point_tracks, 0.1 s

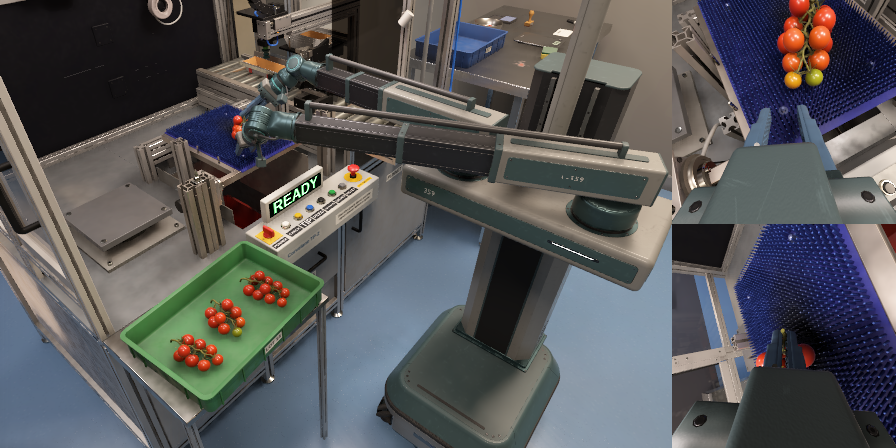R -300 -358 1559, -77 55 32, 61 51 60, 4. L -270 -219 1410, -34 15 93, 88 -29 37, 32. Camera 935, 0 -78 -62
0: (270.4, 91.2, 1.520)
1: (241.1, 112.0, 1.552)
2: (246.4, 116.7, 1.566)
10: (251.2, 136.4, 1.299)
11: (252.4, 147.4, 1.420)
12: (235.8, 151.4, 1.401)

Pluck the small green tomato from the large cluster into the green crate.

0: (270.4, 91.0, 1.520)
1: (240.9, 111.7, 1.551)
2: (246.6, 116.7, 1.566)
10: (251.2, 136.4, 1.299)
11: (252.9, 147.3, 1.420)
12: (235.3, 151.5, 1.400)
